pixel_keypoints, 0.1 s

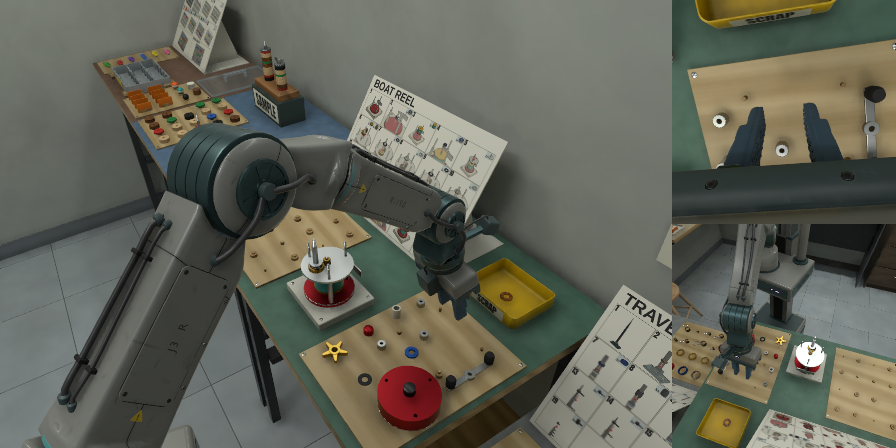R 201 140 895, 26 69 68, 47 52 -71, 33. Camera 731, -5 -79 -61

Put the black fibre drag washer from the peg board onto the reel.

R583565473582622472597654469
